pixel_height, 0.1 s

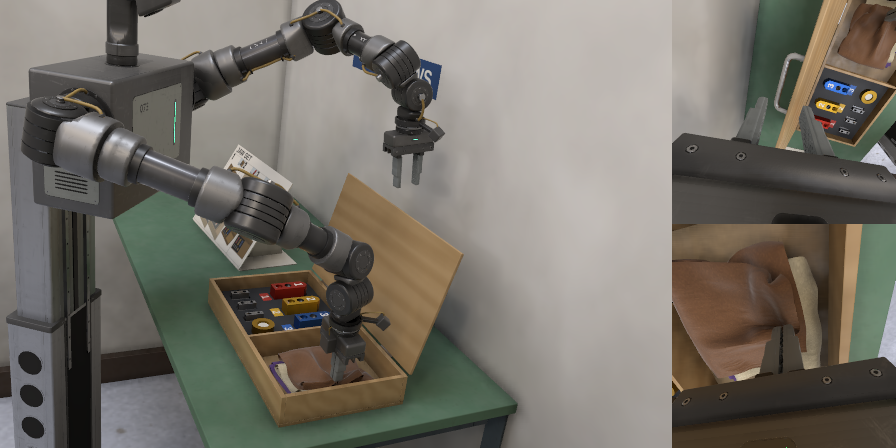R 99 821 1266, -1 99 13, 48 12 -87, 2. L 221 458 1548, 10 99 4, -89 11 -45, 40. Base. Camera 880, 4 35 93, 99 -12 0

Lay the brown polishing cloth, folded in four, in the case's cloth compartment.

R336373058500500500519 B500500500
